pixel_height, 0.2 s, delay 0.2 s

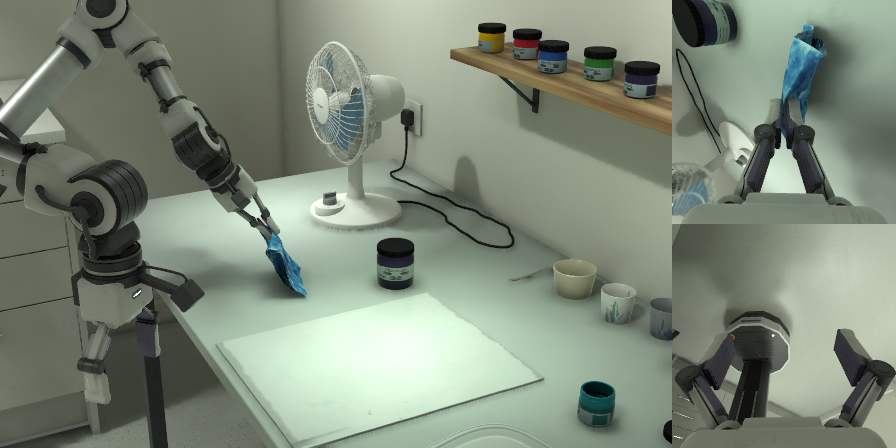R -250 568 953, -1 100 0, -33 -1 -94, 96. L -137 688 1690, 56 81 15, -78 58 -22, 3. Camera 806, -1 37 93, 100 2 0

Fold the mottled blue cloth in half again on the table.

R124376239500500500500 L304209150500500500502
